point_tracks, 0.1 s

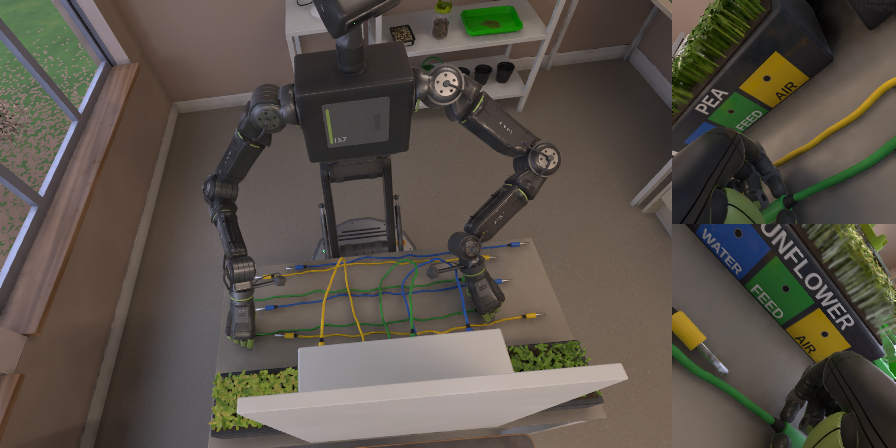R -243 322 1061, -9 62 78, 7 79 -61, 2, tips 18 33 106, 19 57 108, 6 43 74, -10 40 66, -22 39 60. L 404 241 1041, 30 53 80, -31 -73 60, 3, tips 18 -33 106, 18 -58 107, 6 -44 73, -10 -40 66, -21 -39 59. Base. Camera 1035, -10 -55 -83
0: (245.5, 318.6, 0.967)
1: (250.1, 332.4, 1.068)
2: (249.5, 340.0, 1.054)
3: (0.018, 0.033, 0.106)
4: (0.019, 0.057, 0.108)
5: (0.006, 0.043, 0.074)
6: (-0.010, 0.040, 0.066)
7: (-0.022, 0.039, 0.060)
10: (480.1, 293.2, 0.945)
11: (477.3, 305.8, 1.048)
12: (481.8, 313.0, 1.034)
13: (0.018, -0.033, 0.106)
14: (0.018, -0.058, 0.107)
15: (0.006, -0.044, 0.073)
16: (-0.010, -0.040, 0.066)
17: (-0.021, -0.039, 0.059)
base: (0.000, 0.000, 0.000)

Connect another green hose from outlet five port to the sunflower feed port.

0: (244.7, 317.5, 0.961)
1: (249.2, 331.7, 1.061)
2: (248.7, 338.6, 1.049)
3: (0.020, 0.049, 0.097)
4: (0.022, 0.043, 0.097)
5: (0.006, 0.043, 0.071)
6: (-0.010, 0.041, 0.063)
7: (-0.021, 0.040, 0.058)
10: (480.8, 292.3, 0.939)
11: (478.3, 305.5, 1.041)
12: (482.2, 311.8, 1.029)
13: (0.020, -0.048, 0.098)
14: (0.021, -0.043, 0.098)
15: (0.006, -0.044, 0.071)
16: (-0.010, -0.040, 0.063)
17: (-0.021, -0.039, 0.057)
